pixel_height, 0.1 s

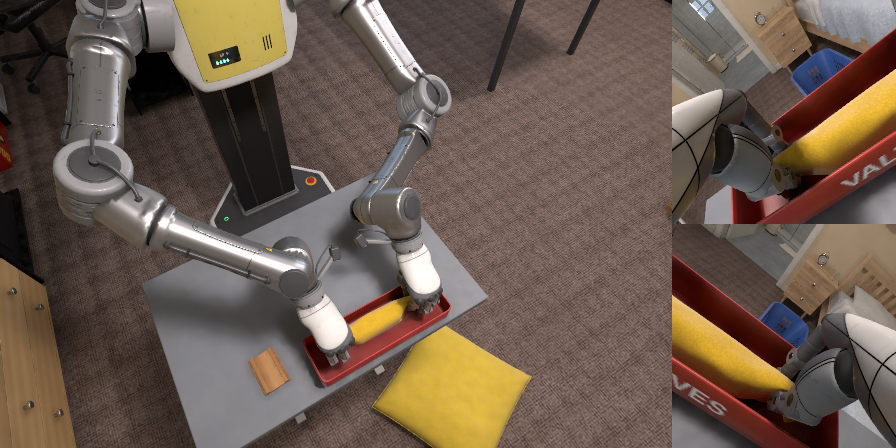R -27 858 250, 5 100 -8, 53 -9 -84, 0, tips 17 39 135, 25 54 136, 7 54 137, -11 52 131. L 131 858 340, 4 100 -7, -44 8 89, 0, tips 17 -39 135, 27 -53 136, 7 -55 137, -11 -51 131. Base. Camera 891, -3 84 54, 100 4 0

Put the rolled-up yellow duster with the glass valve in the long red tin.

R339345031500500500500t503524491i497487494m499490495r500500500 L412303030500500500500t503476491i495513494m499508496r500500500 B500500500
